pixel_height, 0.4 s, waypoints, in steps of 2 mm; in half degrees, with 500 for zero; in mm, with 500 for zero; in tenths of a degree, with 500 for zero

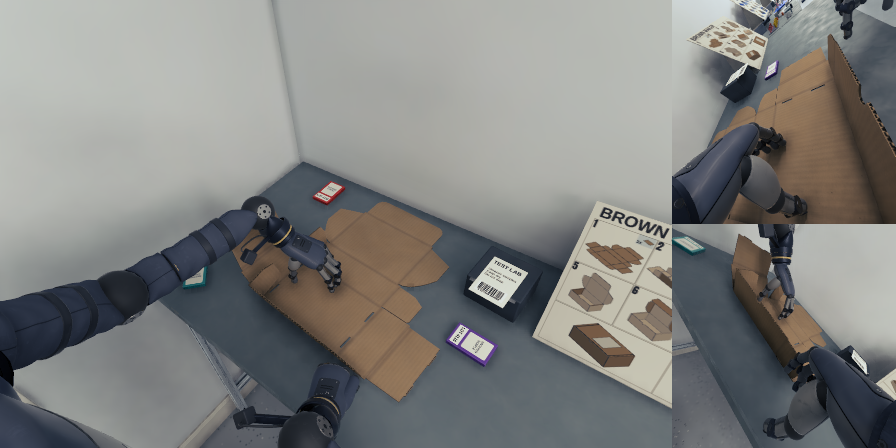R -75 756 326, 3 99 14, 21 -14 97, 49, tips 15 3 124, 15 91 125, 6 44 75, -10 40 66, -22 39 59. L -121 789 621, 1 100 1, -95 1 30, 82, tips 16 2 125, 21 -94 126, 5 -96 125, -13 -97 121, -27 -96 107. Base. Camera 1655, -6 69 72, 100 9 0

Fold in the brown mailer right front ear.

R331395449500500500501t500500500i500500500m500500500r500500499l500500501 L312287423499499502485t499490501i500503501m499502501r500500500l500499500 B500500499
